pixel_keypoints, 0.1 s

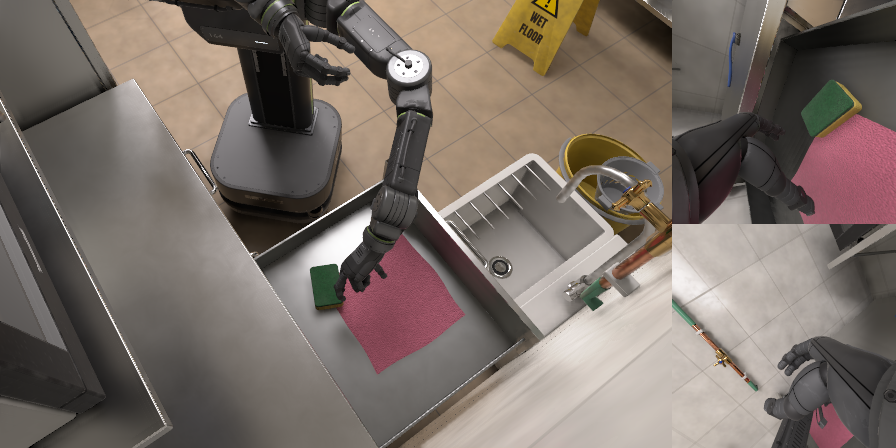R 15 -263 837, 95 27 15, -18 89 -42, 40, tips 13 13 104, 20 66 105, 5 66 105, -9 34 55, -18 33 50. L 56 127 1087, 22 71 67, 90 -41 15, 81, tips 13 9 104, 20 -88 105, 5 -89 105, -8 -33 55, -18 -32 50. Camera 1141, 0 -43 -90

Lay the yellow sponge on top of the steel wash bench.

R437220500t500500500m500500501r500500500l500500500 L488516500516566503470579510t500500500i500501500m500500500r500500500l500500500
